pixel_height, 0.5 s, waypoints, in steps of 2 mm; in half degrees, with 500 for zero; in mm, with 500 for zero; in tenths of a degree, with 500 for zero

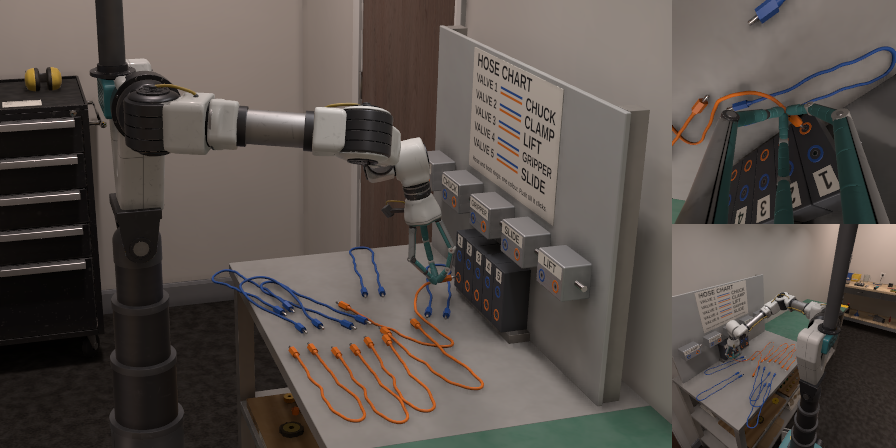R 231 968 2288, 24 97 2, 79 -20 58, 1, tips 0 -7 199, 10 5 197, -4 1 197. Base. Camera 1025, 0 34 94, 100 -1 0

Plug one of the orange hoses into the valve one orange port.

R438277028500499503499t500505498i484495494m513495494 B500500500
